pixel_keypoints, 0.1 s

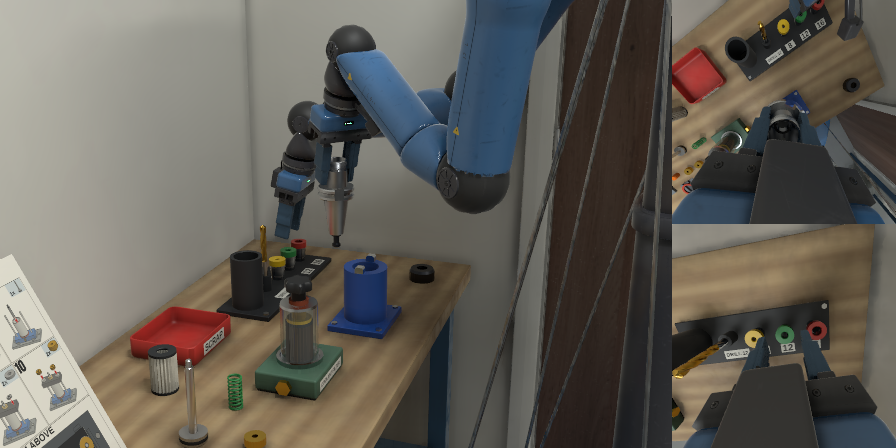R -96 7 1720, -19 91 37, 31 -30 90, 47. L -3 -85 1461, -12 84 53, 90 -14 42, 38. Camera 645, -1 -95 -31

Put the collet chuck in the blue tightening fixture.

R462420499446511500458496500 L525334494524429489512431502
